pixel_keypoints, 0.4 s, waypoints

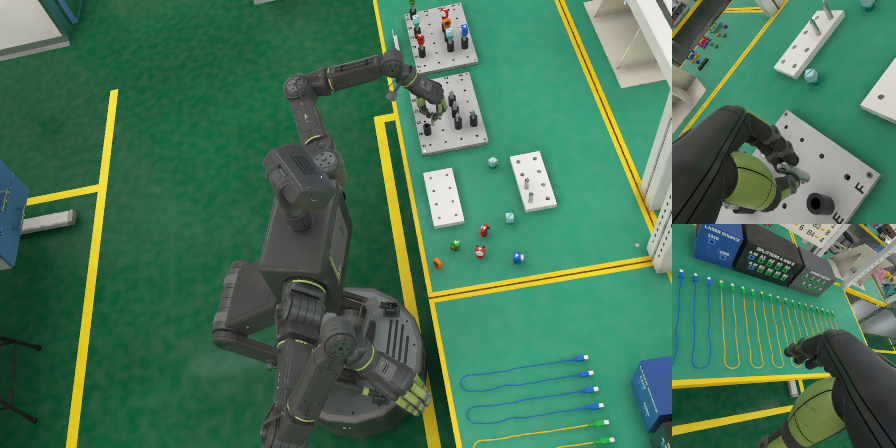R 139 346 1460, 19 53 83, 86 31 -40, 96, tips 15 -12 123, 21 106 124, 4 106 125, -13 107 122, -28 104 102. L 297 -338 2117, 19 53 83, -94 -15 31, 5, tips 15 -37 124, 23 -57 125, 6 -57 125, -10 -42 57, -22 -41 52. Camera 1750, -19 -53 -83

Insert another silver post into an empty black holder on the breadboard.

R557710500 L583294511584334510589335511t501494498i499503499m500504499r500500500l500500500
